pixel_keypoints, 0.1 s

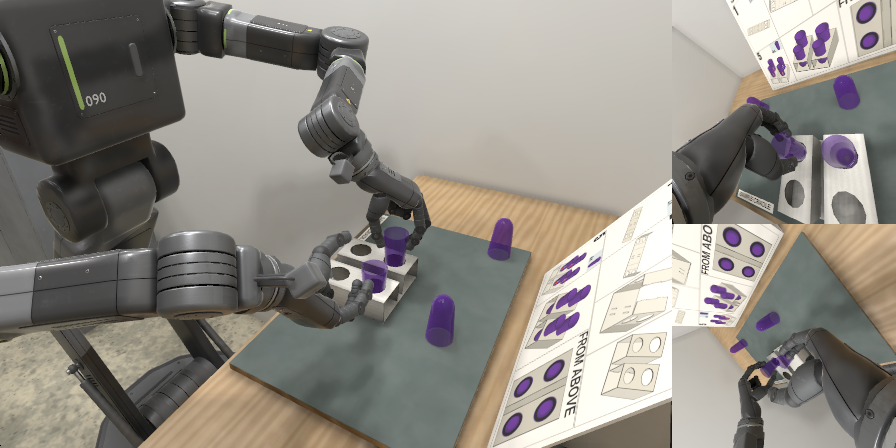R 21 52 567, 52 -45 73, 31 89 33, 56, tips 15 11 124, 24 82 126, 6 82 126, -10 40 66, -21 39 60. L 102 27 744, 4 85 53, -100 3 4, 32, tips 15 -22 124, 24 -67 125, 6 -69 125, -10 -43 56, -22 -42 51. Base. Camera 1359, -3 -86 -52

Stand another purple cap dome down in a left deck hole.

R461644500505517499524598501t500500500i500500500m500500500r500500500l500500500 L560439513548534511570533511t502477494i498511497m500512496r500500500l501501501 B500500500
